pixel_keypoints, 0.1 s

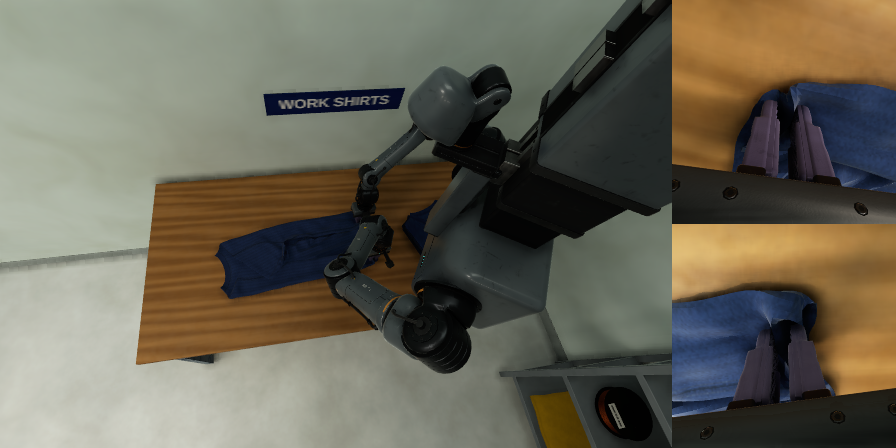R 106 -24 1424, -10 44 89, 96 -19 20, 14. L 158 138 1349, -7 44 90, -96 20 -18, 14. Base. Camera 1271, 8 -44 -89

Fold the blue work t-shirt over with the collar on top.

R526472502520492503524491501 L540532502533548502537546500
